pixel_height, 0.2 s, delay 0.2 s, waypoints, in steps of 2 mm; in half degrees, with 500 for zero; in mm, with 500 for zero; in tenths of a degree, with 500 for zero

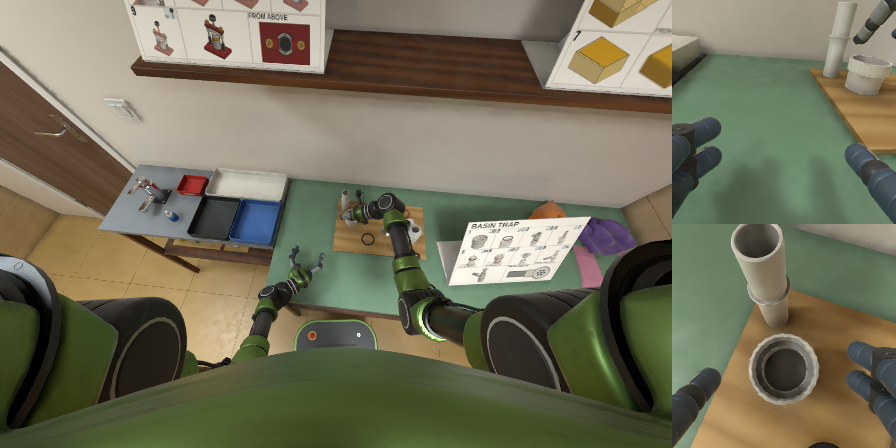R 77 860 501, -18 85 50, 94 0 34, 91, tips 0 -55 145, 12 53 147, -12 53 147. L -112 925 342, 23 24 94, 97 0 -23, 90, tips 0 54 146, 12 -53 146, -12 -53 146. Base. Camera 1764, 0 89 46, 100 0 0

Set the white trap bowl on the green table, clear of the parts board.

R351215429500501500501t500500500i500500500m500500500 L308252419500500500499t500500500i500500500m500500500 B501500501
